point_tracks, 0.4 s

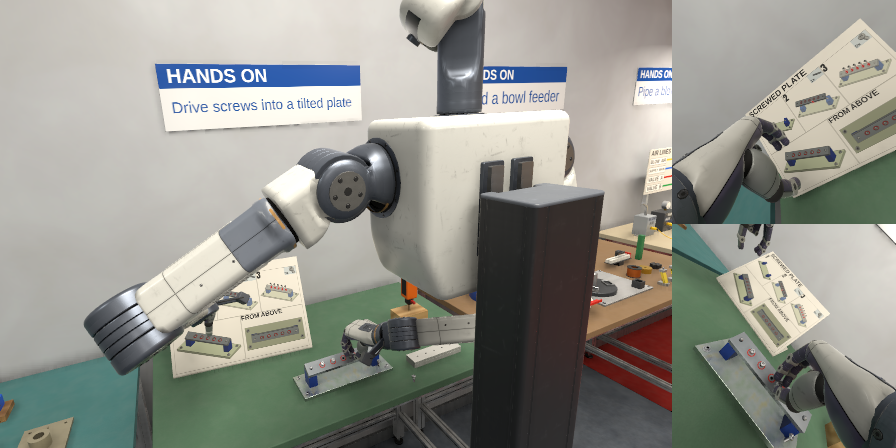R 44 352 1047, -16 77 62, -68 -54 50, 4, tips 15 37 124, 24 57 125, 6 55 124, -10 40 63, -21 40 56. L -348 266 1048, -11 78 61, 34 61 -72, 50, tips 15 -14 124, 23 -79 126, 6 -79 125, -10 -40 66, -21 -39 59. Base. Camera 701, -5 -97 -26
0: (359.6, 325.6, 0.973)
1: (354.1, 355.6, 1.041)
2: (348.0, 349.4, 1.053)
3: (0.015, 0.037, 0.124)
4: (0.024, 0.057, 0.125)
5: (0.006, 0.055, 0.124)
6: (-0.010, 0.040, 0.063)
7: (-0.021, 0.040, 0.056)
10: (202.6, 291.3, 0.974)
11: (208.5, 331.4, 1.023)
12: (205.8, 311.1, 1.073)
13: (0.015, -0.014, 0.124)
14: (0.023, -0.079, 0.126)
15: (0.006, -0.079, 0.125)
16: (-0.010, -0.040, 0.066)
17: (-0.021, -0.039, 0.059)
base: (0.000, 0.000, 0.000)

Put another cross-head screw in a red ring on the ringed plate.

0: (354.3, 327.6, 0.980)
1: (347.4, 354.2, 1.055)
2: (342.3, 348.3, 1.065)
3: (0.015, 0.039, 0.123)
4: (0.023, 0.056, 0.125)
10: (202.6, 291.3, 0.974)
11: (208.6, 331.4, 1.023)
12: (205.8, 311.0, 1.073)
16: (-0.010, -0.040, 0.065)
